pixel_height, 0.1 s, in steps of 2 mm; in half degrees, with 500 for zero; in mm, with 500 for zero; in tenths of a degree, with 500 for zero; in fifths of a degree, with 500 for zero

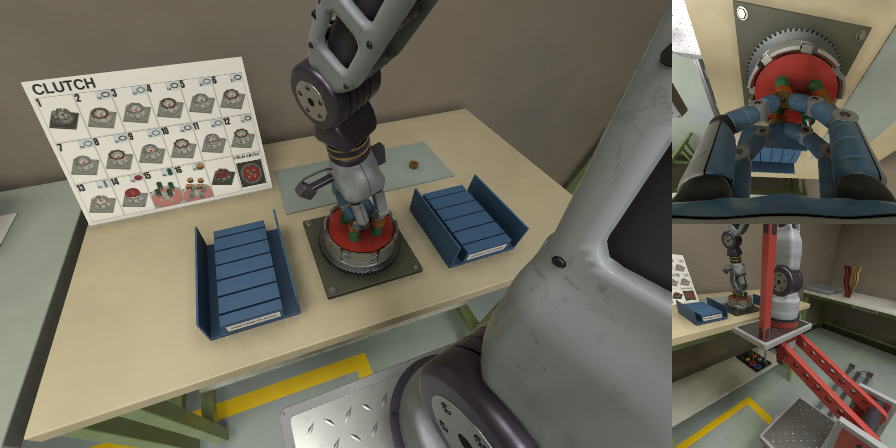R 48 389 358, 19 98 11, -47 0 88, 8, tips 18 -11 144, 18 13 145, -18 6 143, -18 -6 143. Base. Head -19 49. Camera 1374, 0 76 65, 100 0 0

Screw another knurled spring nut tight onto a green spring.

R363220490500565499492t500508497i500483493m500490495r500510495 B500500500
